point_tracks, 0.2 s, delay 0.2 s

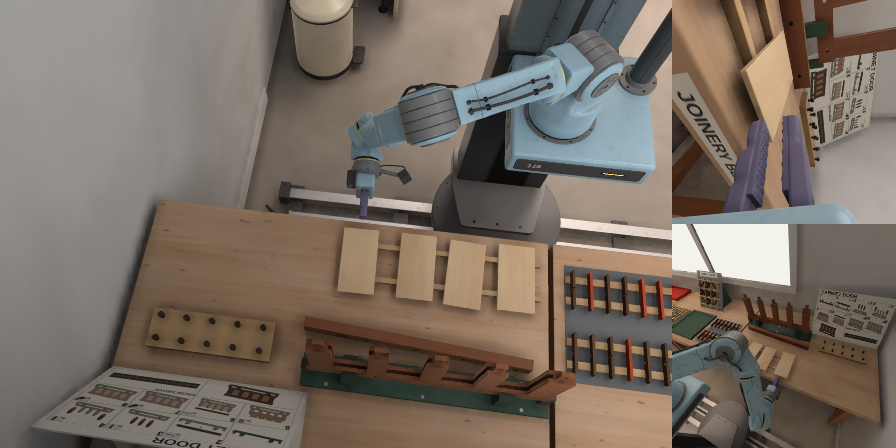R 62 -27 1375, -8 97 -24, -4 -24 -97, 13. Base. Camera 1287, -2 -41 -91
0: (365.8, 161.5, 1.403)
1: (362.3, 213.0, 1.391)
2: (362.4, 209.3, 1.359)
base: (0.000, 0.000, 0.000)

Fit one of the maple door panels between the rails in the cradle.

0: (365.3, 172.3, 1.415)
1: (360.8, 223.3, 1.402)
2: (360.8, 219.8, 1.370)
